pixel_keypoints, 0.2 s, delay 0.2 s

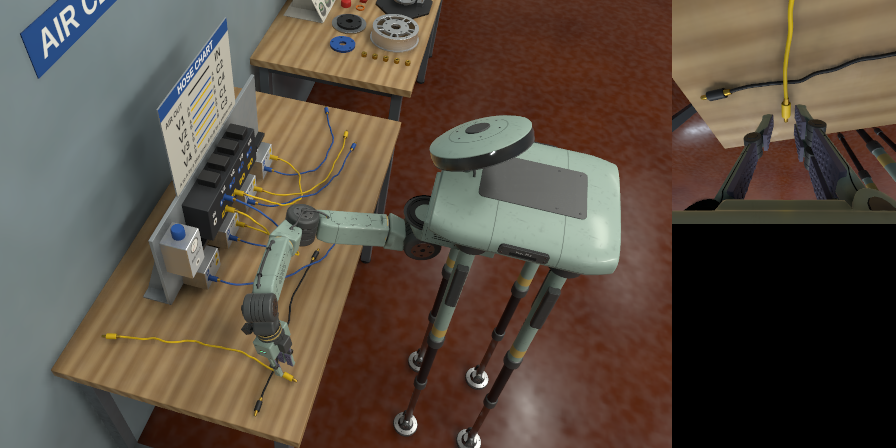R -141 368 1586, 14 70 70, 46 -67 58, 27. Base. Camera 1528, 4 -64 -76

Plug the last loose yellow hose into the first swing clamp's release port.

R438679522442728521451706521
